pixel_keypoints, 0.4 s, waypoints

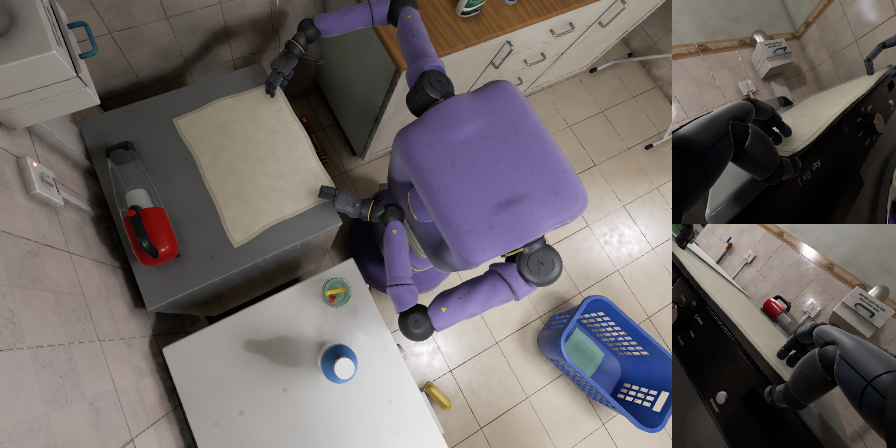R -191 -428 1130, -45 63 63, -42 48 -77, 39, tips 17 14 106, 26 68 107, 7 68 107. L -22 -86 1055, -62 -15 77, 74 20 64, 30, tips 17 -20 105, 26 -65 106, 7 -65 106. Camera 990, 12 -27 -96

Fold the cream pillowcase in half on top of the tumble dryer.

R454246498444296494436301502t500506500i500492500m500492500 L518459500496456495488451507t501485497i500510499m500504500
